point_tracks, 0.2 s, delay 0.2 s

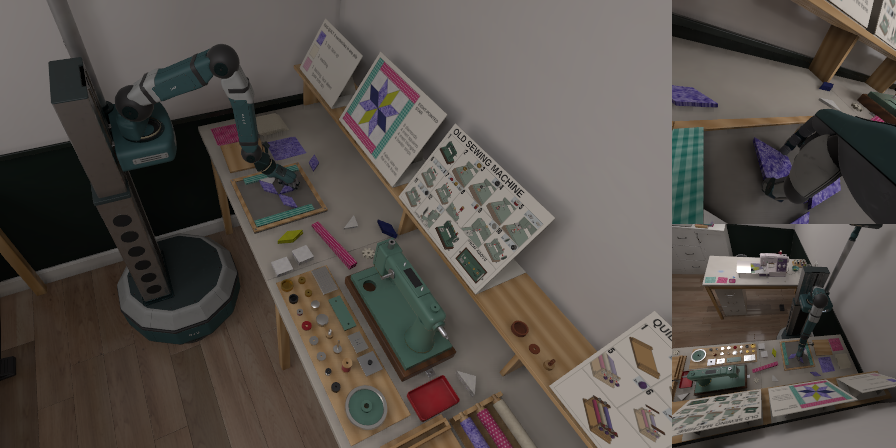R -189 -155 1746, 4 41 91, 94 29 -17, 23, tips 15 20 124, 15 72 125, 6 44 69. Base. Camera 1247, 7 -66 -75
0: (284.2, 169.2, 1.637)
1: (283.7, 183.3, 1.750)
2: (293.5, 186.2, 1.742)
3: (0.015, 0.020, 0.124)
4: (0.015, 0.072, 0.125)
5: (0.006, 0.044, 0.069)
base: (0.000, 0.000, 0.000)

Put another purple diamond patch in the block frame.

0: (283.0, 169.6, 1.635)
1: (284.3, 184.2, 1.746)
2: (290.6, 186.2, 1.741)
3: (0.015, 0.025, 0.123)
4: (0.015, 0.067, 0.124)
5: (0.006, 0.044, 0.070)
